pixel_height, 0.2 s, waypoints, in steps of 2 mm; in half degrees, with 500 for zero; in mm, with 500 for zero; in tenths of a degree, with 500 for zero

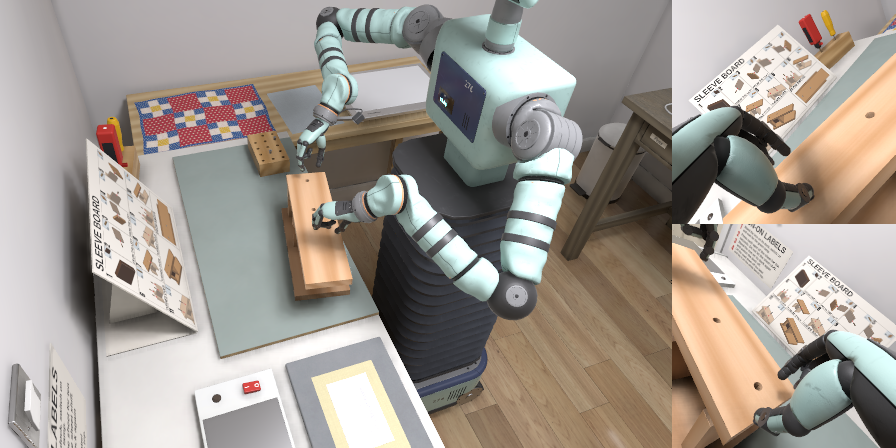R -24 830 1046, 0 96 -28, -78 -18 -61, 22, tips 13 15 104, 13 63 105, 5 36 62. L 20 821 815, -20 96 20, 98 21 0, 22, tips 13 -16 104, 13 -63 105, 5 -36 62. Base. Camera 1867, 3 70 71, 100 -5 0

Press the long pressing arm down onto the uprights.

R309165519498491505499t500500500i500500500m500500500 L324220523499503504501t500501500i500500500m500500500 B500500500
